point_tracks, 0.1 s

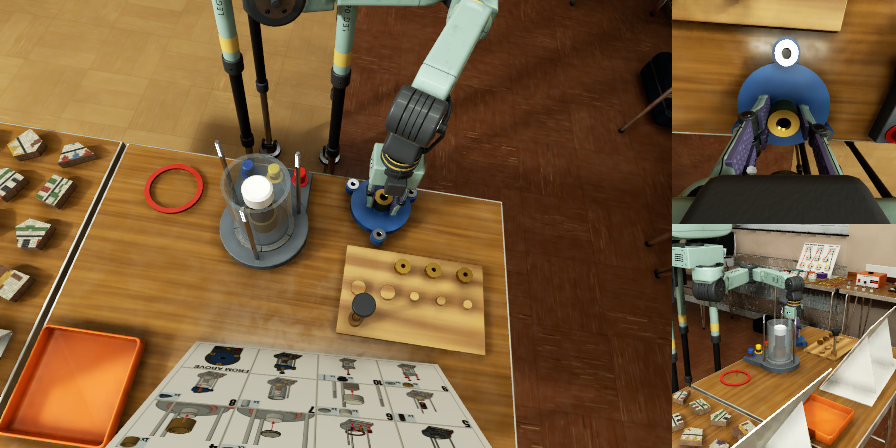R 93 -47 755, -8 42 90, -99 -11 -4, 35. Base. Camera 1457, 8 -42 -90
0: (395.1, 165.6, 0.647)
1: (395.3, 201.0, 0.756)
2: (368.0, 198.0, 0.754)
base: (0.000, 0.000, 0.000)

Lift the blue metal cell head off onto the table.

0: (394.6, 165.5, 0.648)
1: (400.1, 201.4, 0.758)
2: (362.3, 197.3, 0.755)
